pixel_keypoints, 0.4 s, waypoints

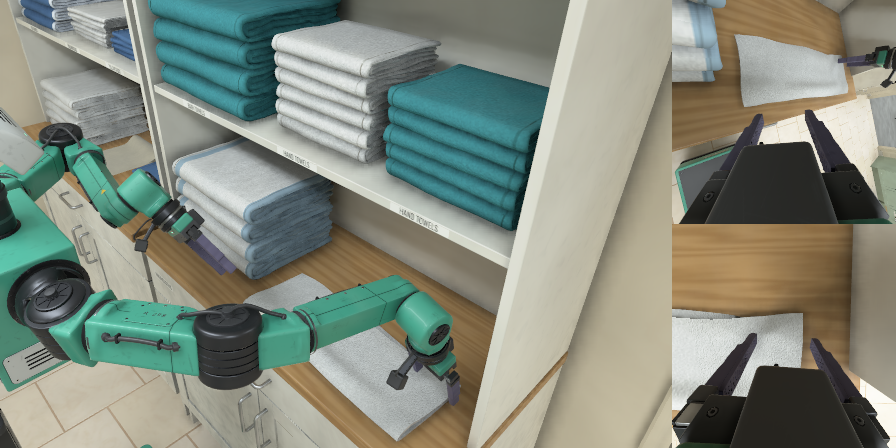R 184 293 969, 21 63 75, 62 50 -60, 79. L -232 92 1091, 67 70 25, 46 -13 -88, 61. Camera 810, 0 -84 -55

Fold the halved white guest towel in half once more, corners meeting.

R591702514579719509613767517 L346504500
